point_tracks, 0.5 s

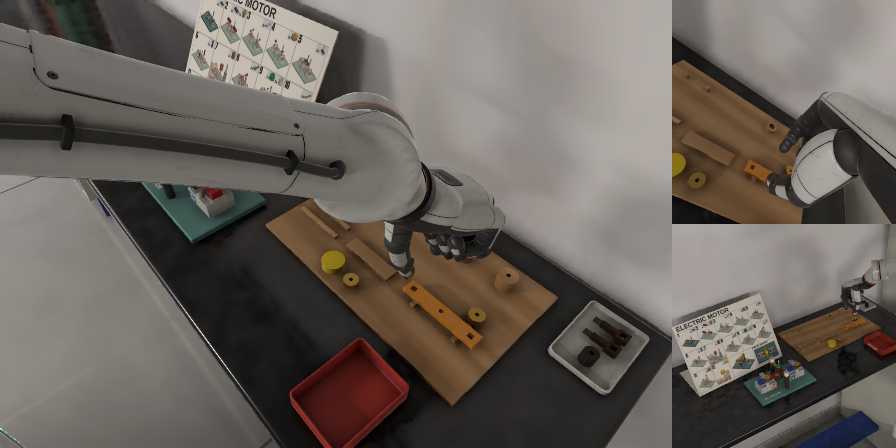R 119 43 612, 3 67 74, 78 -48 40, 21, tips 21 37 176, 21 96 178, 9 62 106, -14 57 94, -30 55 85. Base. Camera 606, -1 -69 -73
0: (433.6, 191.1, 0.523)
1: (411.4, 261.7, 0.604)
2: (432.2, 246.8, 0.620)
3: (0.021, 0.037, 0.176)
4: (0.021, 0.096, 0.178)
5: (0.009, 0.062, 0.106)
6: (-0.014, 0.057, 0.094)
7: (-0.030, 0.055, 0.085)
base: (0.000, 0.000, 0.000)

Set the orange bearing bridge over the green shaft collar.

0: (463.8, 235.4, 0.545)
1: (439.2, 297.6, 0.626)
2: (457.6, 281.8, 0.643)
3: (0.021, 0.036, 0.177)
4: (0.022, 0.096, 0.177)
